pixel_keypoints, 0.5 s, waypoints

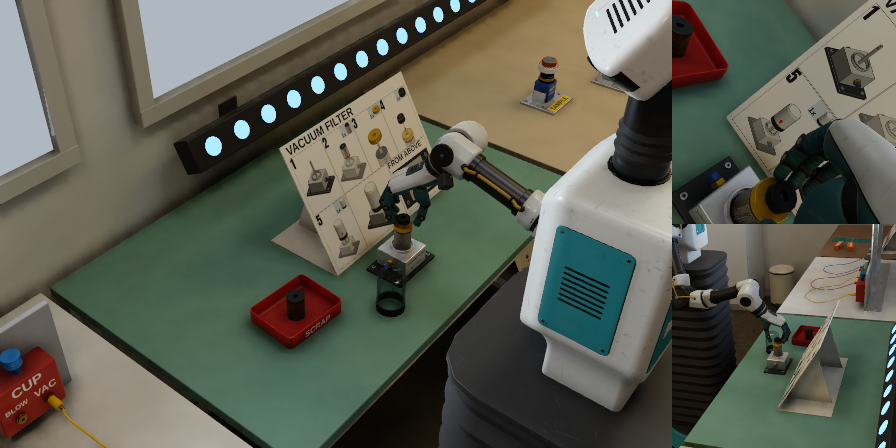R 143 -11 1680, 1 78 63, -96 -16 22, 34, tips 15 22 124, 21 72 125, 4 71 125, -13 72 122, -28 74 109. Base. Camera 1161, 0 -78 -62

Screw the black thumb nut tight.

R569418501575481513558497489t500500500i500501500m500501500r500500500l500500500 B500500500
